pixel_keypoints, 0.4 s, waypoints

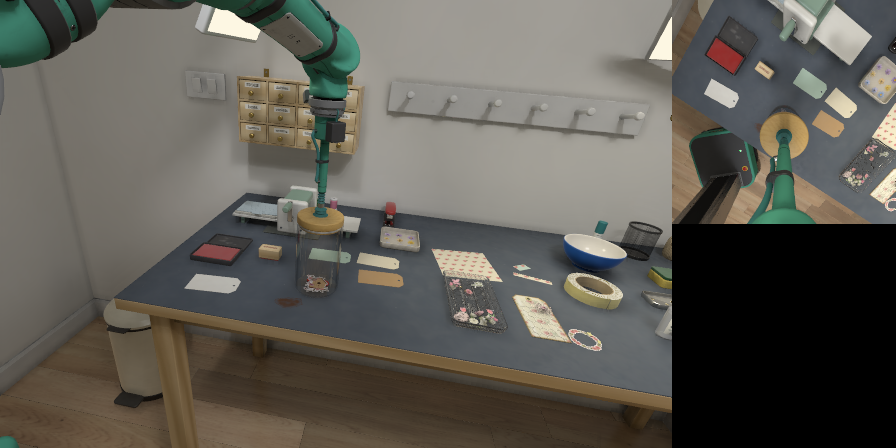R -33 -18 746, -8 91 41, 81 -18 56, 0. Camera 468, 8 -91 -41

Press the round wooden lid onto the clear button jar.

R487399498480484497487481497
